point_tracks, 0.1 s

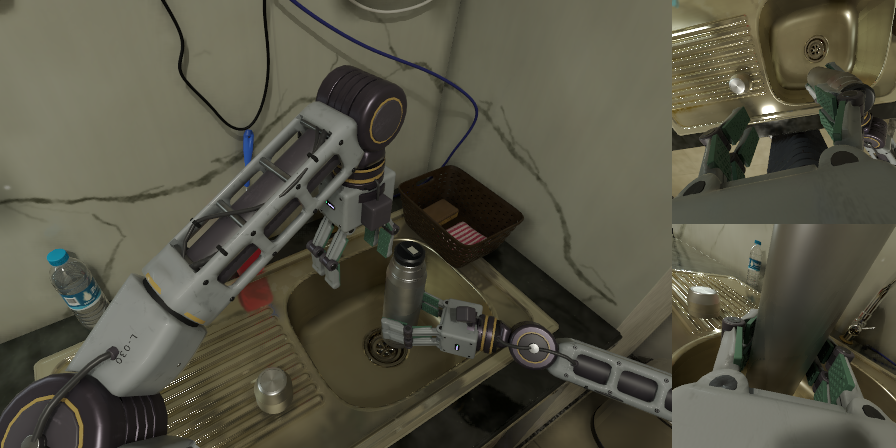R 113 166 767, -92 -15 37, 37 -64 67, 64. L 25 47 591, -1 74 68, 79 -41 45, 84. Camera 737, 1 -73 -69
0: (461.6, 327.2, 0.722)
1: (389.0, 329.9, 0.738)
2: (401.5, 294.5, 0.795)
10: (355.5, 189.7, 0.510)
11: (378.7, 240.1, 0.615)
12: (323.1, 272.1, 0.568)

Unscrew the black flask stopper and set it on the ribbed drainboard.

0: (461.9, 327.1, 0.722)
1: (390.3, 327.0, 0.742)
2: (400.8, 296.9, 0.790)
10: (387.9, 173.4, 0.519)
11: (409.2, 229.3, 0.618)
12: (349.2, 252.3, 0.582)
